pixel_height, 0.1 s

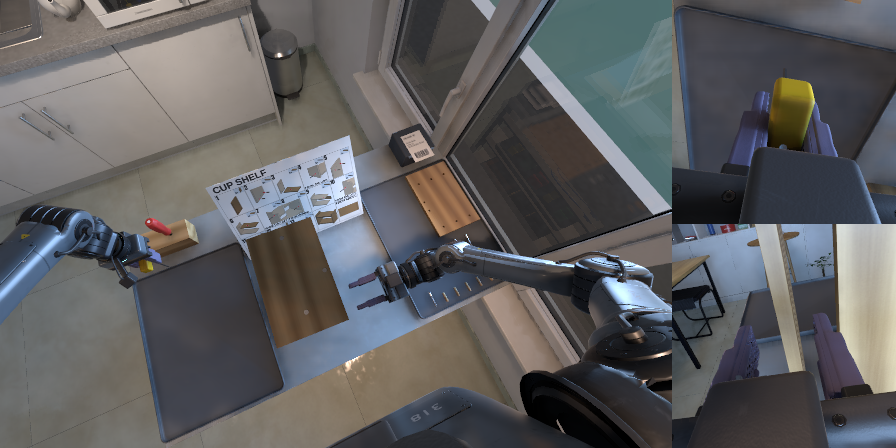R 56 770 70, -93 0 -36, -36 0 93, 47. L -501 767 161, 0 100 0, 92 0 40, 26. Base. Camera 960, 0 94 33, 100 0 0

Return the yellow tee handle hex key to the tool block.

R362298190500500500500 L148259194500500500474 B513508500
